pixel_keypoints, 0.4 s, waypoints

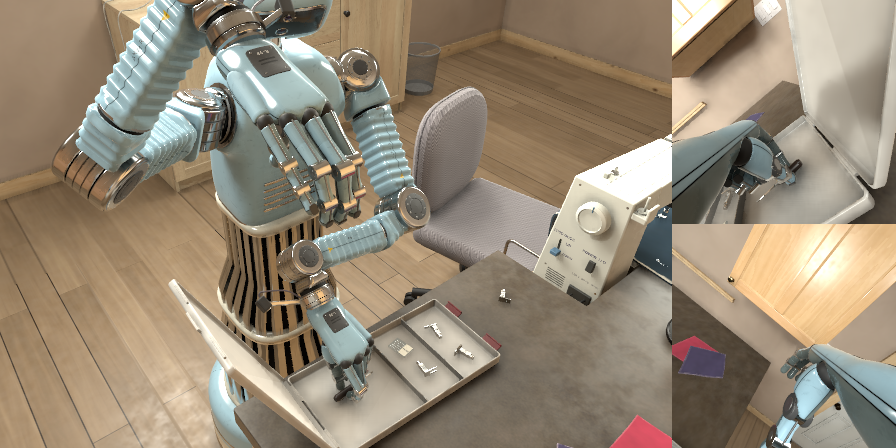R -29 -49 637, 0 80 60, 61 48 -63, 108, tips 16 23 126, 25 155 127, 7 155 127, -11 156 122, -28 156 103. L 17 298 1047, -1 80 60, -61 -48 63, 0, tips 19 -79 126, 17 -106 127, 7 -70 81, -10 -64 58, -22 -63 51. Camera 891, 0 -80 -60

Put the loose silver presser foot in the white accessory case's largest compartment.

R470281500 L509675500503732503514749497t497515501i499493500m500501500r500501508l501501508
